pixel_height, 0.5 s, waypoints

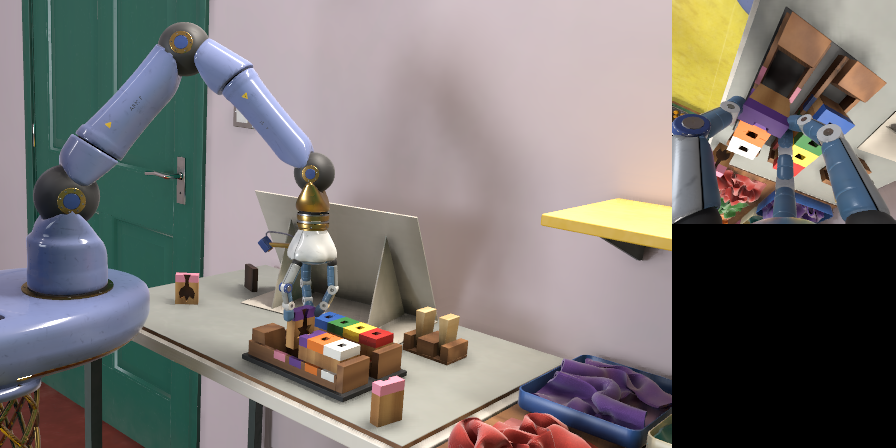R -23 446 1382, 2 100 -7, 67 4 74, 36, tips 0 -55 148, 8 7 148, -8 7 148. Base. Camera 574, 1 20 98, 100 -6 0

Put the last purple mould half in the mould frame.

R311309125500501500485t500514499i497491497m503491497 B500500500
